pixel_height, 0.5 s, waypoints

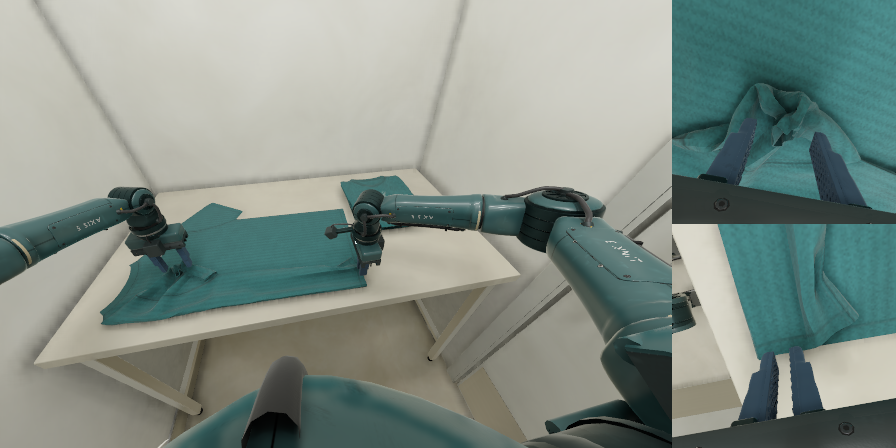R 72 497 388, 0 100 -1, -19 1 98, 12. L -442 490 395, 0 100 -3, 95 1 30, 50. Base. Head -11 41. Camera 549, 0 65 76, 100 0 0

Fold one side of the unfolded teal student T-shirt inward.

R361267052 L172264072504463501471
